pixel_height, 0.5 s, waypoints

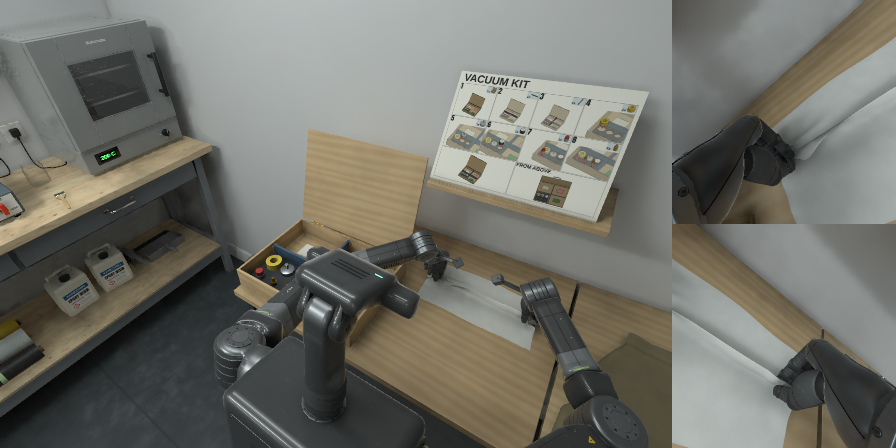R 498 884 688, -1 100 0, 62 1 78, 0, tips 15 35 125, 19 50 125, 3 49 125, -13 47 122, -28 49 109. L 282 885 863, 0 100 -1, -62 0 -78, 0, tips 16 -37 125, 22 -51 126, 3 -50 126, -12 -47 122, -28 -49 109. Base. Camera 903, -3 60 80, 100 6 0

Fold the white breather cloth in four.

R527311038500500499500t503526490i501485494m501494497r500500500l500500500 L436270038501500500500t502476490i498515494m501507496r500501500l500500500 B500500500
